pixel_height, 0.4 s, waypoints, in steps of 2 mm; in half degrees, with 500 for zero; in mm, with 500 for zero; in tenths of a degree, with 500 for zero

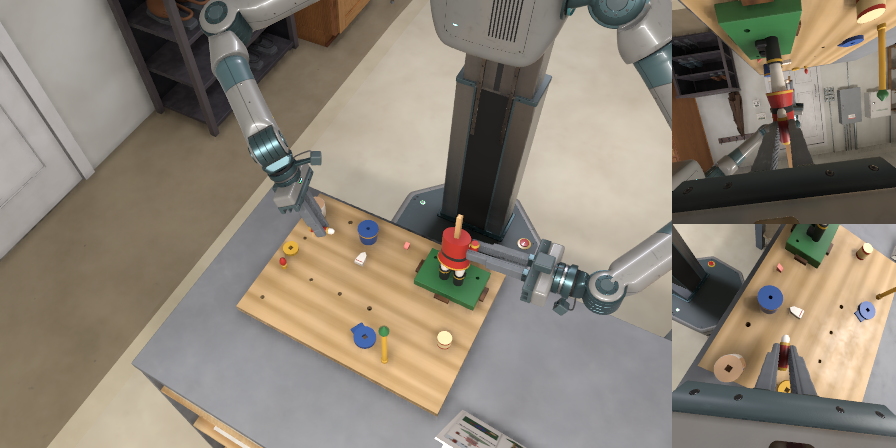R -124 1170 808, 36 91 -21, -21 -14 -97, 17. L 211 1070 665, -88 8 47, -47 -1 -88, 17. Base. Camera 2101, -6 82 57, 100 7 0

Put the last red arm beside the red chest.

R344228478455429503483 L473250515500500500484 B500500500
